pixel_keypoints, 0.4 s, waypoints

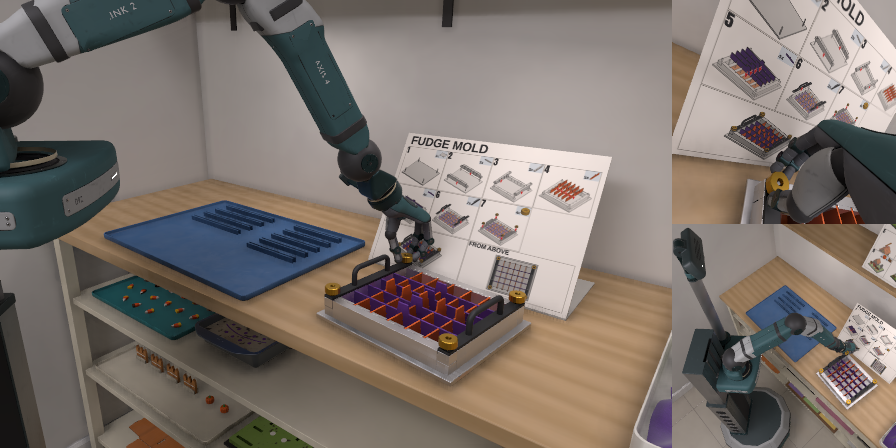R 137 59 1042, -3 91 41, 94 -11 31, 17, tips 10 30 124, 24 61 125, 7 63 125. Base. Camera 1309, 0 -95 -33

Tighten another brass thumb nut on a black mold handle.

R575462492564544502574544495t514539481i497483492m499481491 B500500500
